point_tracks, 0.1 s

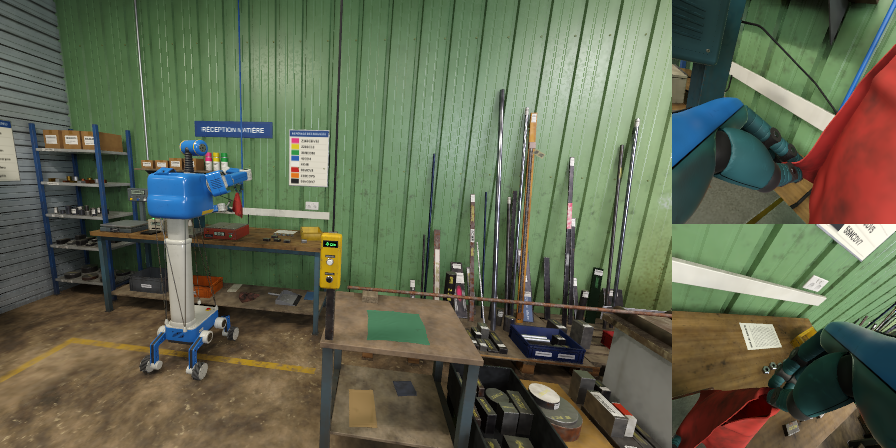R -945 -308 2707, -5 98 20, 87 -5 49, 0, tips 15 41 123, 21 54 125, 4 53 124. L -1023 -131 2739, 44 29 85, 82 27 -51, 0, tips 15 -40 125, 24 -49 125, 4 -47 126. Base. Camera 653, 4 -98 -18
0: (237.0, 178.6, 2.682)
1: (236.1, 191.2, 2.702)
2: (238.3, 191.2, 2.712)
3: (0.015, 0.041, 0.123)
4: (0.021, 0.054, 0.125)
5: (0.004, 0.053, 0.124)
10: (220.9, 205.3, 2.637)
11: (231.1, 209.8, 2.734)
12: (229.8, 209.3, 2.744)
13: (0.015, -0.040, 0.125)
14: (0.024, -0.049, 0.125)
15: (0.004, -0.047, 0.126)
base: (0.000, 0.000, 0.000)

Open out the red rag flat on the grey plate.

0: (236.7, 178.8, 2.676)
1: (235.8, 191.3, 2.698)
2: (238.0, 191.3, 2.709)
3: (0.017, 0.054, 0.119)
4: (0.020, 0.045, 0.121)
5: (0.004, 0.051, 0.123)
10: (219.5, 203.7, 2.638)
11: (229.6, 209.1, 2.732)
12: (228.5, 208.5, 2.743)
13: (0.017, -0.058, 0.118)
14: (0.020, -0.037, 0.120)
15: (0.005, -0.041, 0.123)
